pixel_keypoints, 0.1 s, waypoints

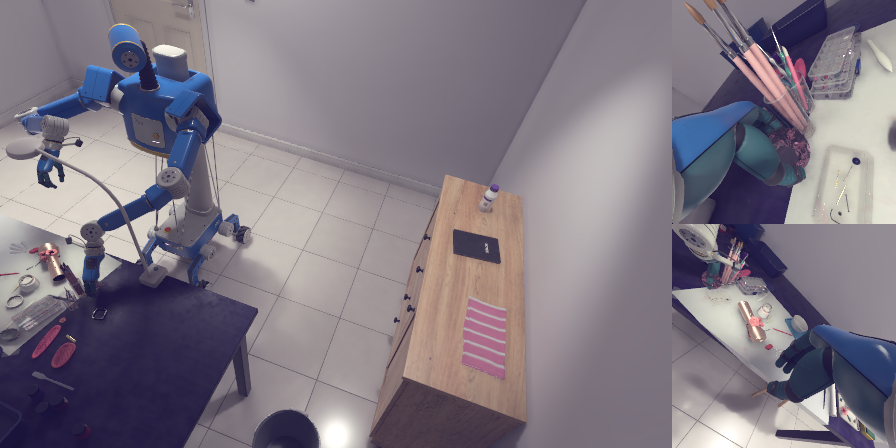R -1108 -166 1540, -11 69 72, -32 66 -68, 25, tips 15 27 125, 21 66 126, 4 67 125. L -908 234 1455, -25 69 68, -26 -72 64, 53, tips 15 -13 124, 21 -80 125, 4 -81 125. Base. Camera 1329, 12 -68 -72

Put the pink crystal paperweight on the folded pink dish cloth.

R210400500228431503217442497t500500500i500501500m500500500 L253562500260582498258601503t500501500i500505500m500504500 B500500500
